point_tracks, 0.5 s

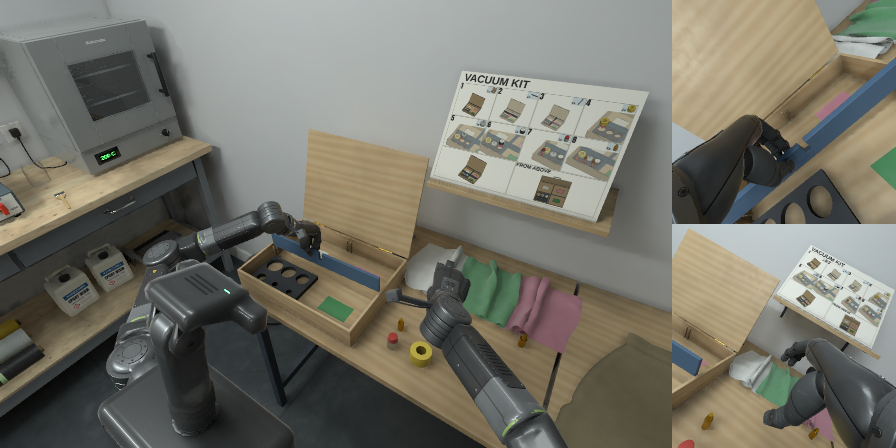R 236 156 872, 8 38 92, 39 -86 33, 79, tips 14 0 124, 24 93 125, 6 93 125, -10 40 66, -21 39 60. L -76 88 1198, 11 79 61, -69 50 -52, 2, tips 15 -36 124, 21 -55 125, 4 -53 125, -13 -51 122, -26 -50 109. Base. Camera 903, -6 -80 -60
0: (444.7, 276.2, 0.762)
1: (428.6, 308.6, 0.856)
2: (441.0, 270.1, 0.888)
3: (0.014, 0.000, 0.124)
4: (0.024, 0.093, 0.125)
5: (0.006, 0.093, 0.125)
6: (-0.010, 0.040, 0.066)
7: (-0.021, 0.039, 0.060)
10: (305.6, 220.9, 1.125)
11: (309.0, 252.0, 1.192)
12: (314.0, 248.3, 1.204)
13: (0.015, -0.036, 0.124)
14: (0.021, -0.055, 0.125)
15: (0.004, -0.053, 0.125)
16: (-0.013, -0.051, 0.122)
17: (-0.026, -0.050, 0.109)
base: (0.000, 0.000, 0.000)

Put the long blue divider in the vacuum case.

0: (444.8, 276.3, 0.761)
1: (428.6, 308.7, 0.856)
2: (441.0, 270.2, 0.888)
3: (0.015, 0.000, 0.124)
4: (0.024, 0.094, 0.125)
7: (-0.022, 0.039, 0.059)
10: (305.8, 222.7, 1.129)
11: (309.4, 253.4, 1.196)
12: (313.8, 250.1, 1.207)
13: (0.013, -0.074, 0.103)
14: (0.018, -0.029, 0.111)
15: (0.005, -0.041, 0.119)
16: (-0.012, -0.047, 0.120)
17: (-0.025, -0.048, 0.108)
